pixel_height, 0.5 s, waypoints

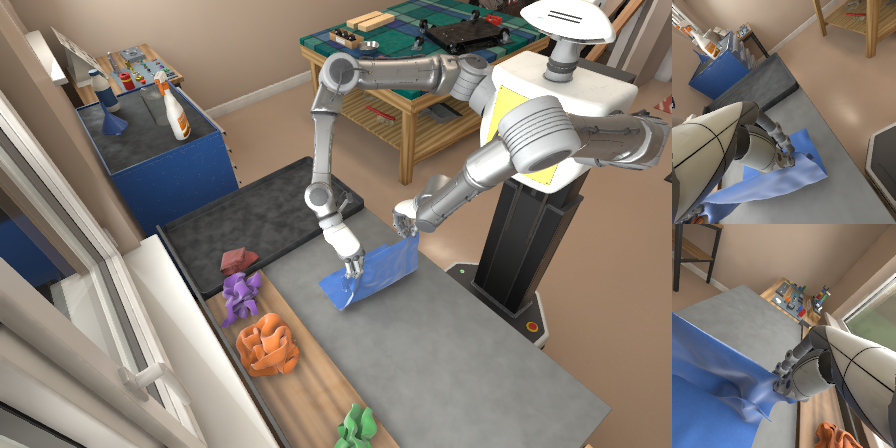R -8 875 668, 7 99 -10, 53 -12 -84, 0, tips 17 41 135, 27 55 136, 7 58 137, -11 51 131. L 166 873 802, 8 99 -9, 65 -11 -75, 0, tips 17 -43 136, 25 -59 136, 6 -56 137, -11 -51 132. Base. Camera 1061, -5 72 70, 100 7 0

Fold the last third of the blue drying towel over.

R350265187498500499500t503523490i495486495m499490495r500500500 L406227189498500499500t503474490i498512495m500509495r500500500 B500500500
